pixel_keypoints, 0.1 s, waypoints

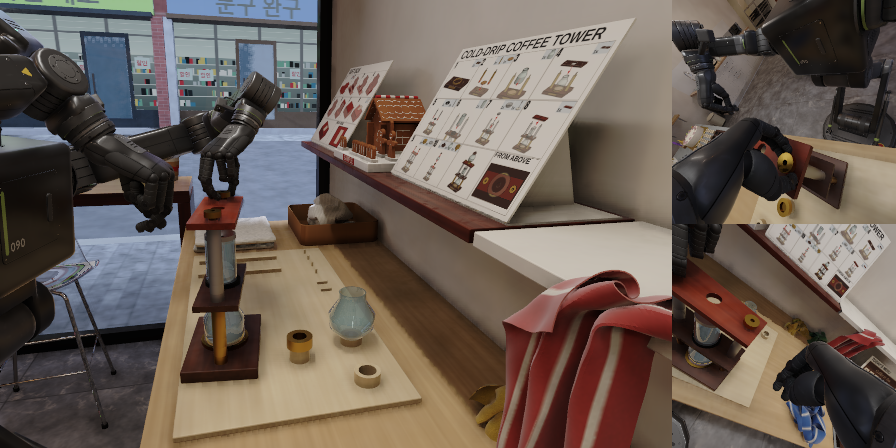R -272 3 659, -2 96 27, 99 -3 16, 0, tips 14 62 114, 22 43 122, 5 36 117, -10 43 56, -22 41 51. L -235 -67 922, -2 96 28, 56 -22 80, 28, tips 14 -23 124, 24 -66 125, 7 -66 126, -10 -43 56, -22 -42 51. Base. Camera 1281, 2 -96 -27

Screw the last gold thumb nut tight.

R307379499308502500323502500t506514490i496488493m499497498r500500501l500499501 L383363501393447506379455494t500502500i500499500m500499500r500500500l500500500 B500500500
